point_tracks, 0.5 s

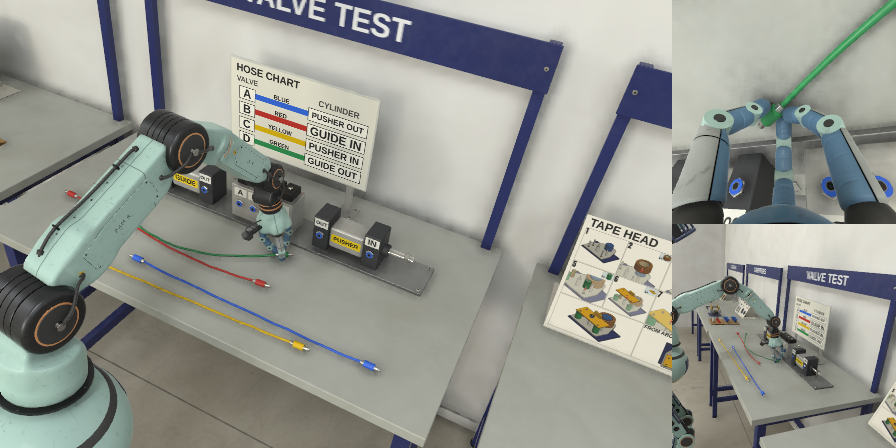R -154 70 1569, 8 75 66, -29 -62 73, 11, tips 0 -26 149, 7 3 146, -6 3 146. Base. Camera 1032, 11 -79 -60
0: (272.0, 215.2, 1.490)
1: (279.7, 252.2, 1.558)
2: (277.3, 244.8, 1.581)
3: (0.000, -0.026, 0.149)
4: (0.007, 0.003, 0.146)
5: (-0.006, 0.003, 0.146)
base: (0.000, 0.000, 0.000)

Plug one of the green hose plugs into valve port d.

0: (272.0, 215.4, 1.490)
1: (279.3, 251.0, 1.562)
2: (277.7, 246.3, 1.577)
3: (0.000, 0.003, 0.140)
4: (-0.001, -0.002, 0.140)
5: (-0.001, 0.000, 0.141)
